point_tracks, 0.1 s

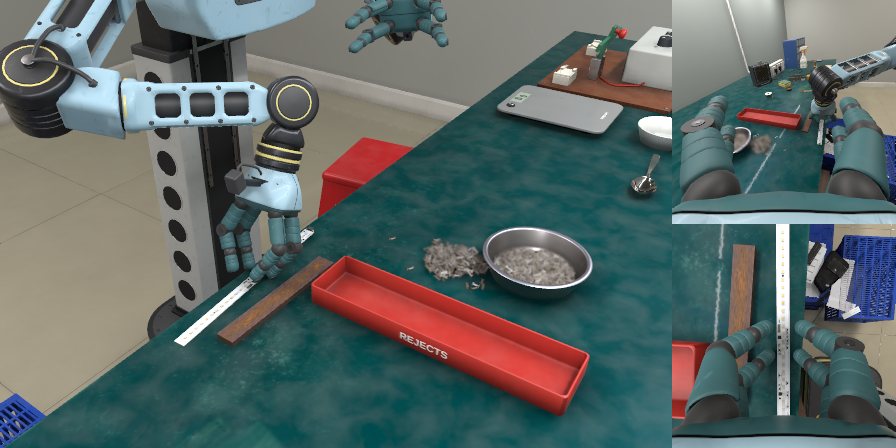R -110 55 861, -24 96 15, -85 -28 44, 22, tips 19 -19 131, 19 19 131, -19 19 131, -19 -19 131. L 91 -285 953, -21 59 -78, -97 0 26, 112, tips 19 66 131, 19 -66 131, -19 -66 131, -19 66 131. Camera 534, 0 -84 -54
0: (272.8, 177.1, 0.842)
1: (265.6, 269.1, 0.851)
2: (240.7, 259.4, 0.870)
3: (0.019, -0.019, 0.131)
4: (0.019, 0.019, 0.131)
5: (-0.019, 0.019, 0.131)
6: (-0.019, -0.019, 0.131)
10: (406.9, 4.7, 1.046)
11: (353.4, 34.1, 0.970)
12: (441.5, 27.3, 0.935)
13: (0.019, 0.066, 0.131)
14: (0.019, -0.066, 0.131)
15: (-0.019, -0.066, 0.131)
16: (-0.019, 0.066, 0.131)

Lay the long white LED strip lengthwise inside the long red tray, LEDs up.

0: (272.7, 177.1, 0.842)
1: (263.3, 268.2, 0.853)
2: (242.8, 260.3, 0.868)
3: (0.019, -0.013, 0.131)
4: (0.019, 0.013, 0.131)
5: (-0.019, 0.014, 0.131)
6: (-0.019, -0.013, 0.131)
10: (406.8, 4.8, 1.047)
11: (353.3, 34.1, 0.970)
12: (441.4, 27.2, 0.935)
